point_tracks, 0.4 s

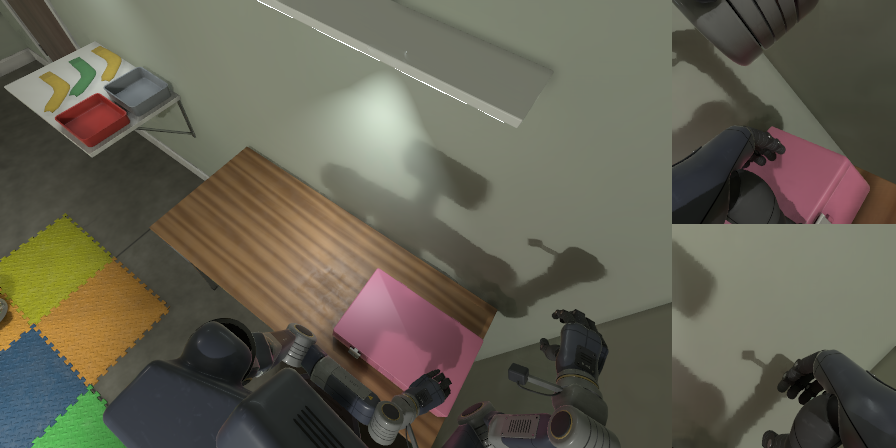R 453 222 690, 22 5 98, 47 -88 -6, 44, tips 15 17 124, 21 76 125, 4 77 125, -13 77 122, -27 79 109. L 265 484 932, 22 36 91, -87 49 2, 89, tips 15 5 125, 21 -99 125, 4 -99 125, -13 -100 122, -28 -100 105. Base. Camera 1161, 6 -49 -87
0: (580.8, 347.7, 0.573)
1: (543.7, 342.4, 0.692)
2: (559.5, 315.9, 0.688)
3: (0.015, 0.017, 0.124)
4: (0.021, 0.076, 0.125)
5: (0.004, 0.077, 0.125)
6: (-0.013, 0.077, 0.122)
7: (-0.027, 0.079, 0.109)
10: (430.4, 399.5, 0.823)
11: (411.8, 403.4, 0.933)
12: (445.8, 384.9, 0.931)
13: (0.015, 0.005, 0.125)
14: (0.021, -0.099, 0.125)
15: (0.004, -0.099, 0.125)
16: (-0.013, -0.100, 0.122)
17: (-0.028, -0.100, 0.105)
base: (0.000, 0.000, 0.000)

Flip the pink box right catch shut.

0: (580.9, 347.8, 0.573)
1: (543.7, 342.5, 0.692)
2: (559.6, 315.9, 0.688)
3: (0.015, 0.017, 0.125)
4: (0.021, 0.077, 0.125)
6: (-0.012, 0.077, 0.121)
10: (429.6, 399.6, 0.830)
11: (411.2, 403.5, 0.940)
12: (444.9, 385.1, 0.938)
17: (-0.028, -0.100, 0.104)
